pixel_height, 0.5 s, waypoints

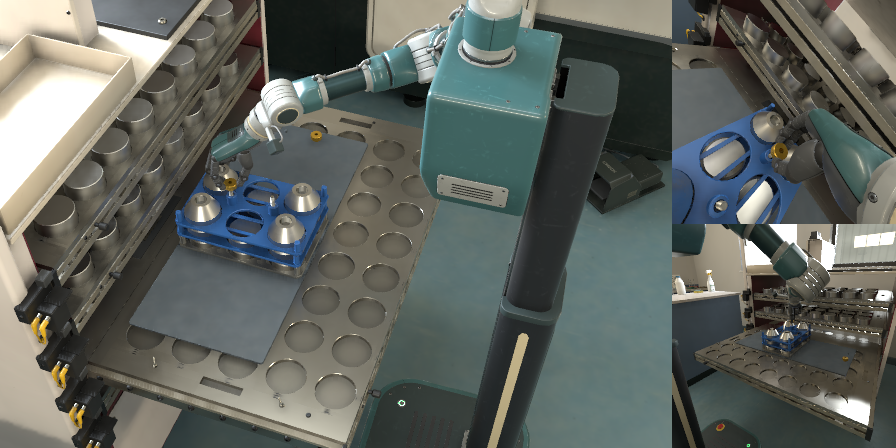R -211 1234 1273, -6 100 -1, -99 -6 -11, 20, tips 15 29 124, 24 64 125, 6 63 125, -10 43 56, -22 42 51. Base. Camera 1394, 1 73 68, 100 -1 0

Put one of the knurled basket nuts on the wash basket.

R230186146500511500485t501509498i498494498m500496498r500500500l501499501
